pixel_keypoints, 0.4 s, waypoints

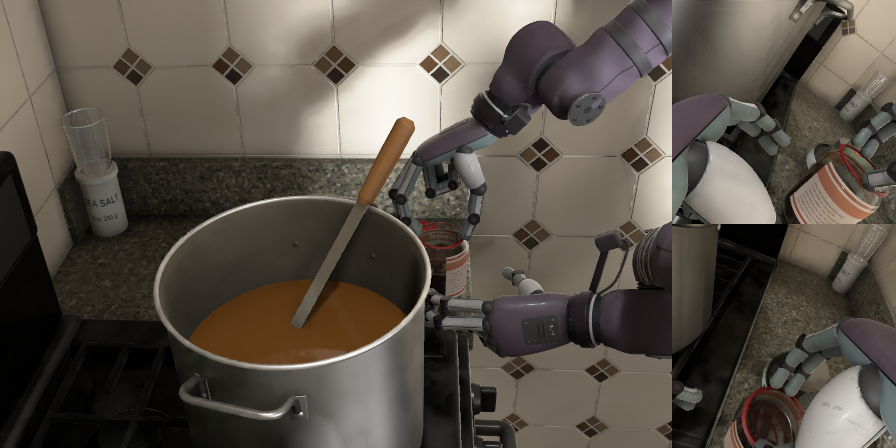R 139 5 1077, -1 94 35, -96 -10 25, 49, tips 14 12 139, 24 74 140, 6 77 140, -9 36 58, -23 36 52. L 176 82 1054, -37 -19 91, 91 -27 31, 100, tips 15 15 140, 23 -100 141, 6 -100 140, -9 -32 71, -22 -32 63. Camera 1668, -5 -82 -57

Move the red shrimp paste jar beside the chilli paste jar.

R610391510624524511584517508t504537490i498479494m500480494r500500500l500499500 L689634500676573501594615499t500501500i500500500m500500500r500500500l500500499
